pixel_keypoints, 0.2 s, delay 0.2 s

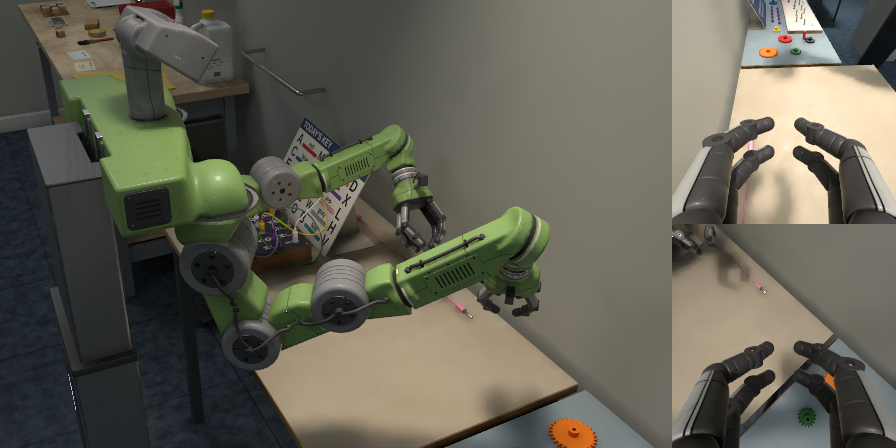R 319 143 1390, 12 49 86, 97 13 -21, 21, tips 19 -18 147, 18 19 147, -18 18 147, -18 -19 147. L 206 42 1702, 27 92 -29, -93 17 -33, 21, tips 18 19 147, 18 -19 146, -18 -19 146, -18 19 147. Base. Camera 1051, 1 -87 -49

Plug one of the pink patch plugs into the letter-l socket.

R673575502658614502677618503t500500500i500500500m500500500r500500500 L572458502580531502596527502t500500500i500500500m500500500r500500500 B500500500
